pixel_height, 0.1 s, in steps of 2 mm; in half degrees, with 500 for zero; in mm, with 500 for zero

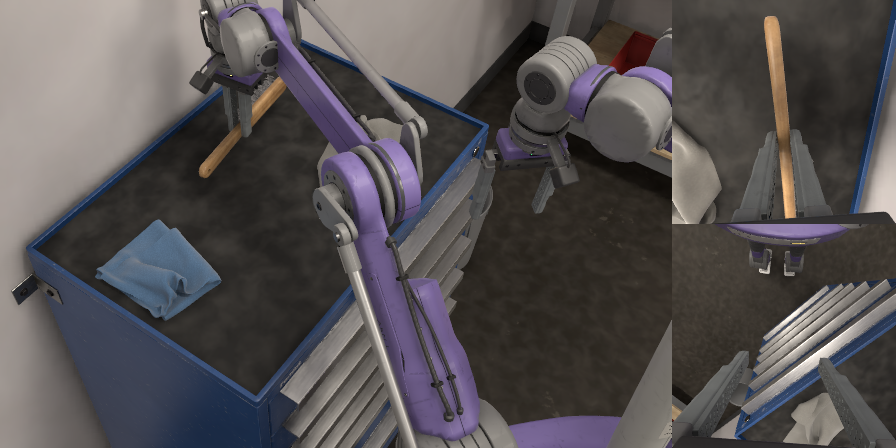R 257 836 736, -5 100 3, -98 -4 -18, 80. L -139 946 1003, 0 100 0, -89 0 46, 13. Camera 1974, 2 77 64, 100 -2 0

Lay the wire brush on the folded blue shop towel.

R507206569 L235124525500488500487
